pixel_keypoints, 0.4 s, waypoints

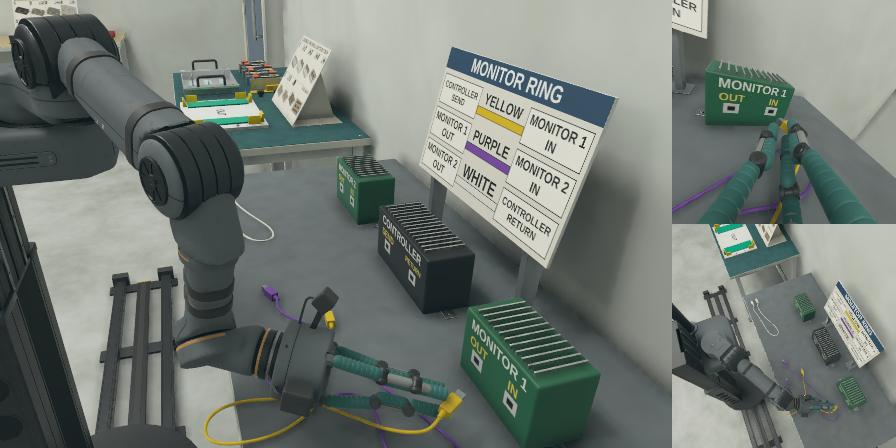R 122 215 661, 97 23 -7, 7 -54 -84, 17. Base. Camera 560, 0 -89 -45

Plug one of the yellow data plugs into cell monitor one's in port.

R533735535623771512627765535 B500500500
